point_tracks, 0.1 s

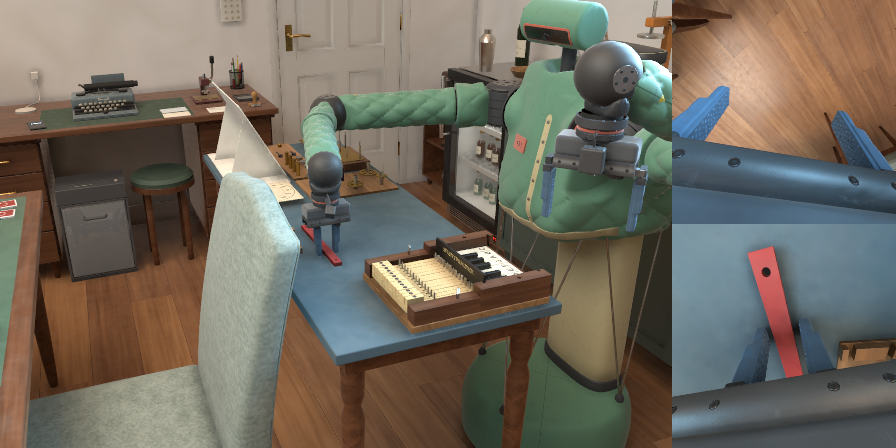R -22 62 1697, 2 92 39, -93 16 -32, 33. L 376 -14 1010, 2 92 39, 87 18 -46, 110. Camera 1557, -2 -92 -39
0: (324.8, 203.0, 1.649)
1: (336.0, 245.8, 1.705)
2: (316.2, 249.5, 1.688)
10: (598.1, 135.7, 0.964)
11: (634.0, 221.7, 0.981)
12: (543.1, 206.5, 1.040)

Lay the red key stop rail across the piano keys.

0: (325.3, 203.2, 1.649)
1: (330.4, 247.2, 1.700)
2: (322.9, 248.6, 1.693)
10: (598.0, 135.6, 0.964)
11: (633.9, 221.6, 0.981)
12: (543.0, 206.5, 1.040)
